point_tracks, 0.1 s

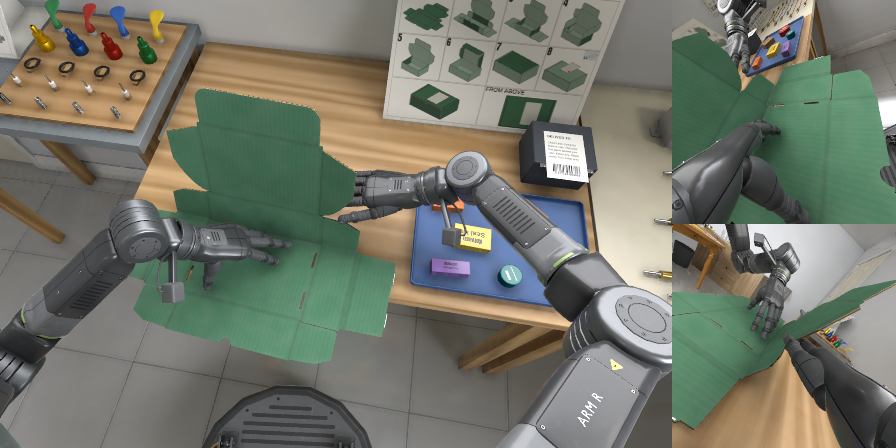R 55 -11 789, -33 40 86, -93 -27 -23, 29, tips 56 104 74, 26 145 96, 5 150 106, -18 145 98, -39 121 88. L -184 92 761, -1 55 84, -91 34 -24, 96, tips 15 12 123, 23 -119 118, 4 -151 105, -13 -126 113, -32 -111 97. Base. Camera 1528, -1 -46 -89
0: (390.8, 188.3, 0.686)
1: (374.6, 220.9, 0.795)
2: (351.6, 214.0, 0.783)
3: (0.056, 0.104, 0.074)
4: (0.026, 0.145, 0.096)
5: (0.005, 0.150, 0.106)
6: (-0.018, 0.145, 0.098)
7: (-0.039, 0.121, 0.088)
10: (223.2, 239.5, 0.661)
11: (206.6, 283.7, 0.748)
12: (266.4, 261.0, 0.775)
13: (0.015, 0.012, 0.123)
14: (0.023, -0.119, 0.118)
15: (0.004, -0.151, 0.105)
16: (-0.013, -0.126, 0.113)
17: (-0.032, -0.111, 0.097)
base: (0.000, 0.000, 0.000)

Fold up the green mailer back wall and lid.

0: (389.3, 194.5, 0.680)
1: (373.4, 226.4, 0.788)
2: (349.8, 219.6, 0.777)
4: (0.030, 0.146, 0.093)
5: (0.005, 0.153, 0.102)
6: (-0.018, 0.145, 0.097)
7: (-0.040, 0.123, 0.085)
10: (224.6, 239.4, 0.664)
11: (206.7, 283.9, 0.749)
12: (266.5, 261.7, 0.779)
14: (0.021, -0.115, 0.120)
16: (-0.022, -0.120, 0.118)
17: (-0.032, -0.112, 0.098)
